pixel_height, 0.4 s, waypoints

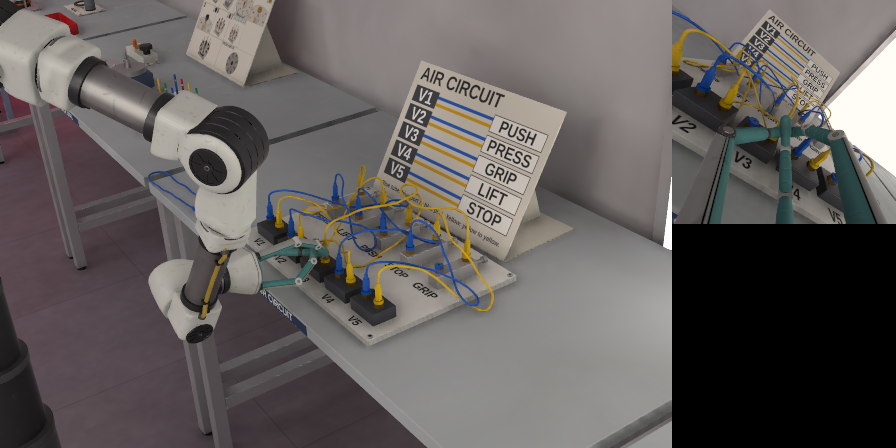R -85 840 1434, 83 14 54, 55 -12 -82, 6, tips 0 0 193, 0 6 196, 20 -9 185. Base. Camera 902, -3 48 88, 100 7 0

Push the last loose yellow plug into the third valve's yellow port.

R323249068499500500494t500490507i504496503m477510515 B500500500
